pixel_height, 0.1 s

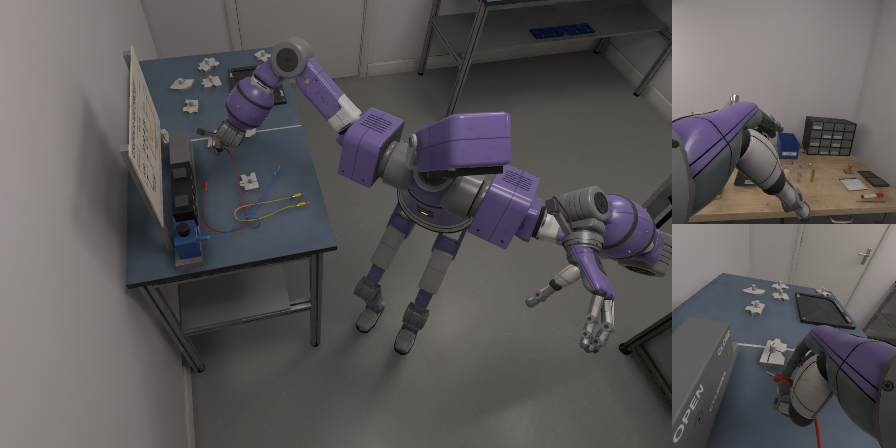R -348 1100 1081, -38 92 3, 6 -1 100, 0, tips 18 35 106, 19 56 107, 6 44 63, -10 42 56. L 414 718 317, -54 61 -58, -41 41 82, 96, tips 15 12 123, 21 -106 124, 4 -106 125, -13 -107 122. Base. Camera 1172, 3 81 58, 100 -4 0

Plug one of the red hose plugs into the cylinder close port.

R214143066500483499500t502514493i503487492m500500500r500500500 L557320454 B500500500
